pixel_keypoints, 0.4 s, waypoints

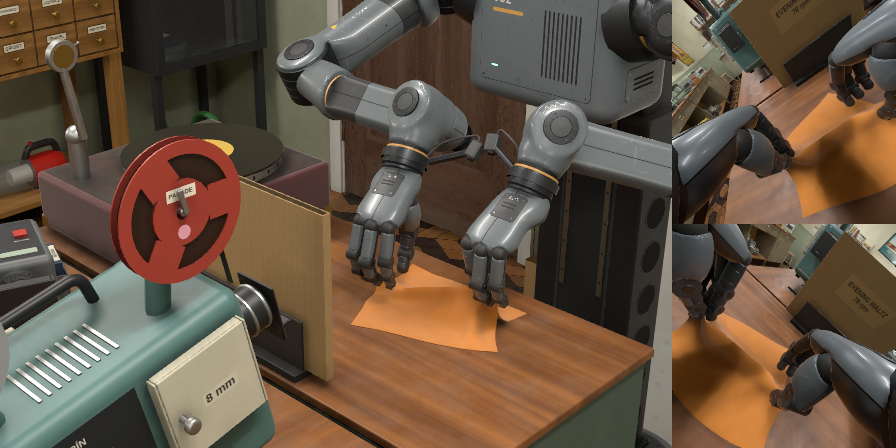R 78 63 1480, 4 92 39, -56 34 -75, 31, tips 17 23 123, 26 70 125, 6 71 125, -15 70 121. L 190 85 1391, -2 89 45, 66 -32 67, 0, tips 14 -39 124, 24 -49 125, 6 -50 125, -13 -48 121. Camera 1584, -2 -91 -42

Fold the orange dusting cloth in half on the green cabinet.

R558451499567564497551582500t500502500i500498500m500498500r500497500 L659474496652591501641602499t509459477i498525487m500514492r500500500
